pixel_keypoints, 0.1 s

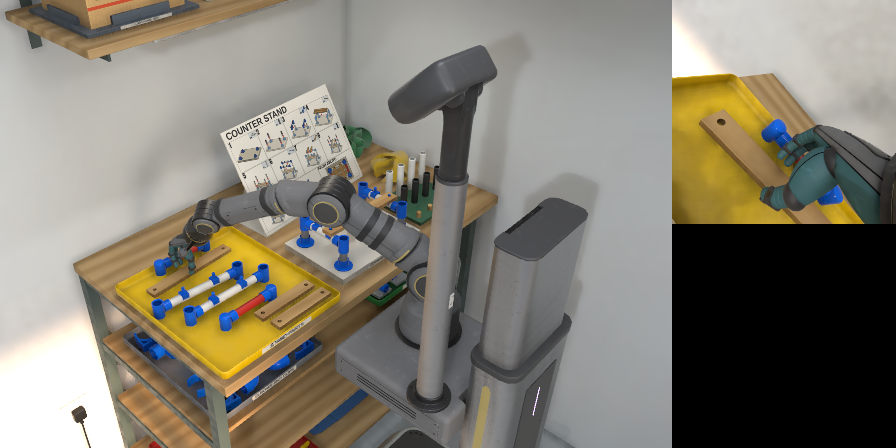R -377 106 1731, 0 83 56, -76 -36 54, 38, tips 12 14 105, 18 65 106, 3 65 105. Base. Camera 1097, 0 -82 -57

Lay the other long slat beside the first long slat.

R343509504357576504342562504t500500500i500500500m500500500 B500500500
